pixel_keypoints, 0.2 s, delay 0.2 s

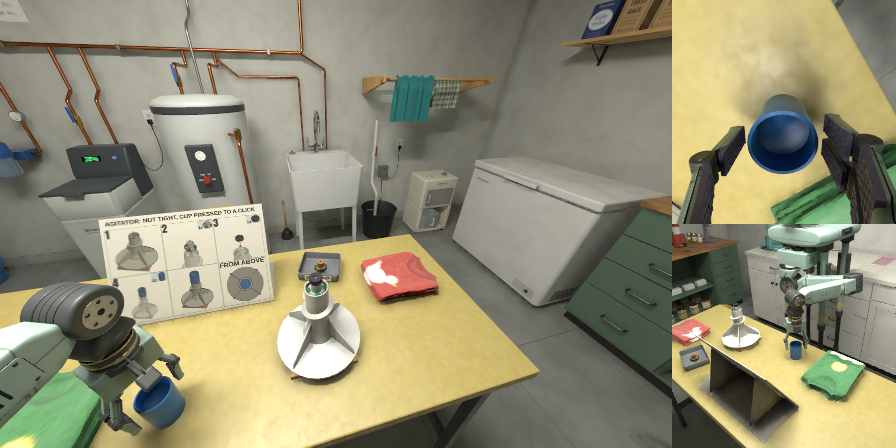R -344 325 424, 0 86 51, -41 47 -78, 76. Base. Camera 1365, 0 -86 -52

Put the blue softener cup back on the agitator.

R292708517347719519292805512 B500500500
